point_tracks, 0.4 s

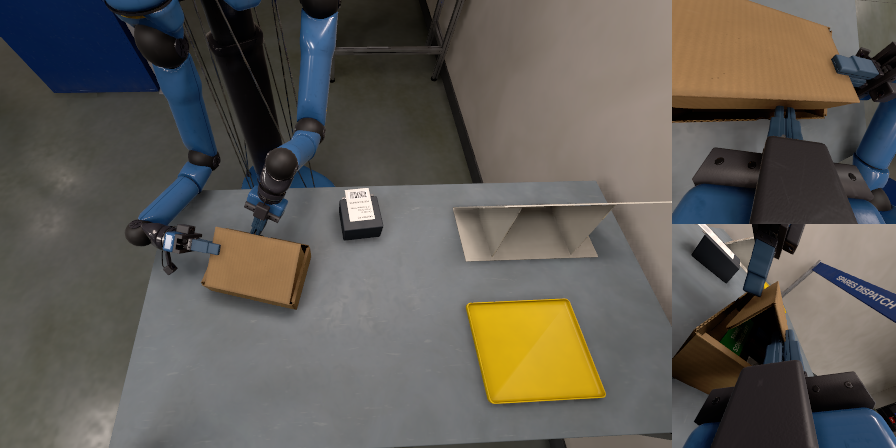R -319 66 825, 98 19 -11, -11 1 -99, 6. L -219 18 852, -41 72 57, -90 -43 -10, 3. Base. Camera 894, 2 -46 -89
0: (174.6, 239.1, 0.838)
1: (218.3, 247.4, 0.838)
2: (213.3, 248.3, 0.812)
10: (268.3, 196.2, 0.784)
11: (251.9, 227.6, 0.851)
12: (259.7, 231.3, 0.853)
base: (0.000, 0.000, 0.000)

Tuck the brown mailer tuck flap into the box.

0: (179.0, 239.5, 0.856)
1: (221.4, 247.7, 0.854)
2: (217.1, 247.0, 0.830)
10: (270.7, 198.0, 0.806)
11: (254.1, 228.1, 0.873)
12: (262.8, 232.2, 0.875)
